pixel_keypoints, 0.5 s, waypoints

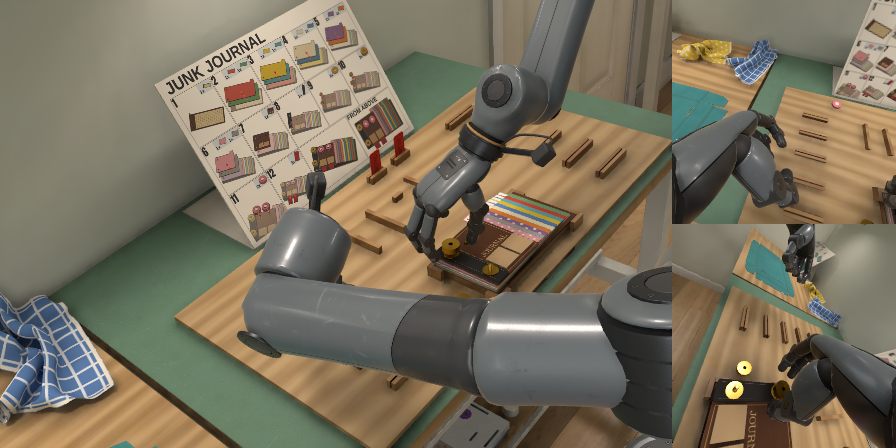R 162 26 1089, 14 78 61, -93 31 -18, 44, tips 17 16 124, 26 77 125, 6 77 124, -13 40 67. L -16 97 930, 53 27 80, 84 -30 -45, 18, tips 17 -22 107, 26 -70 109, 6 -44 75, -13 -40 67. Base. Camera 1581, -14 -78 -61

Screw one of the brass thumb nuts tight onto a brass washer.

R610419502616502520612548483t500499500i500500500m500500500r500500500 L426587500501612499472626501t500500500i500500500m500500499r500500500
